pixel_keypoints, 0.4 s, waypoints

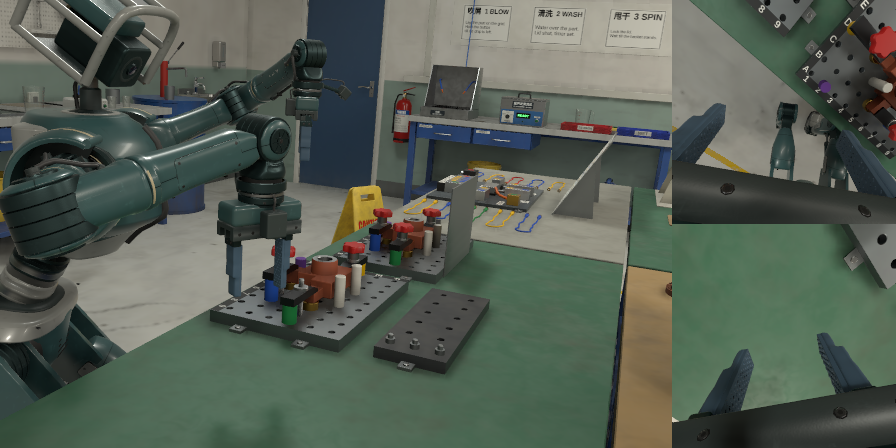R -112 84 974, -6 97 24, 79 -10 61, 64. L -71 -160 1498, -7 97 24, 7 24 -97, 110. Base. Camera 467, 7 -97 -24

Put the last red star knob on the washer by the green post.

R412486419381624423438610421 L470308500 B500500500
